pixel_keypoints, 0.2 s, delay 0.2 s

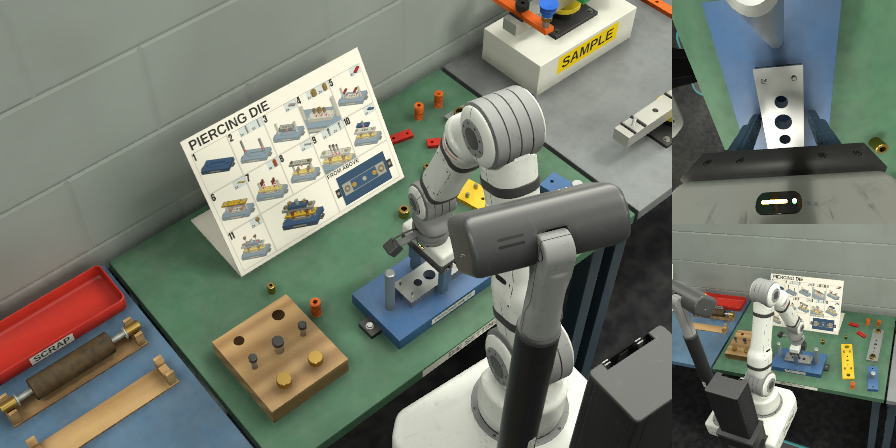R 178 97 1888, 4 64 76, -62 -58 53, 68. Base. Camera 1556, -5 -65 -76

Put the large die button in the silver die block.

R593510497608593496575548498 B500500500
